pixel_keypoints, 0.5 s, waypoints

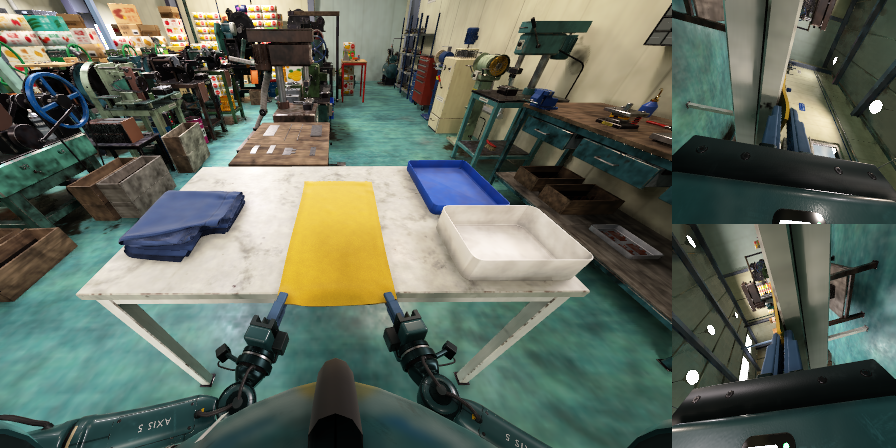R 130 185 550, -21 -55 81, 0 83 56, 4. L -128 184 543, 21 -63 75, 0 -77 -64, 10. Base. Head 0 40. Camera 499, 0 -77 -64

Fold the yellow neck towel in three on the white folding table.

R575683500552608504551614496 L424688502447608510447616500 B500500500 E501500
